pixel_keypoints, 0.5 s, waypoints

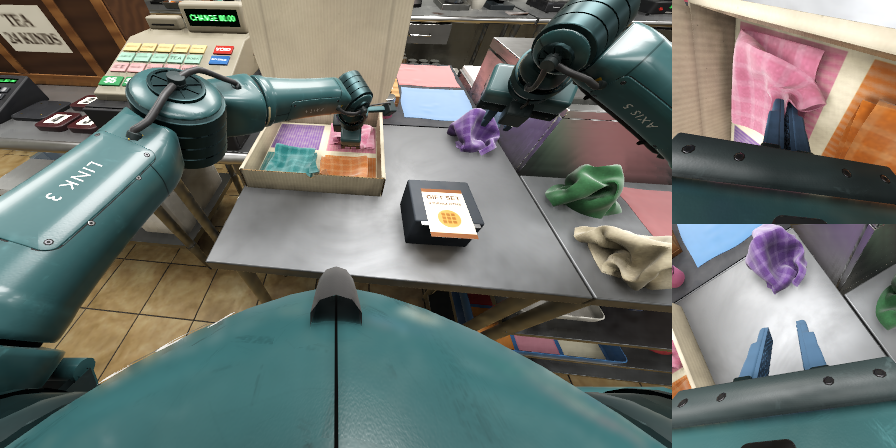R 319 -202 440, 28 2 96, 90 34 -27, 30. L 45 -241 640, 6 4 100, -8 100 -4, 3. Base. Head 0 52. Camera 378, 0 -62 -79

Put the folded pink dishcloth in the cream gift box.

R694289501 L515340485514377488515369488 B500500500 E499500
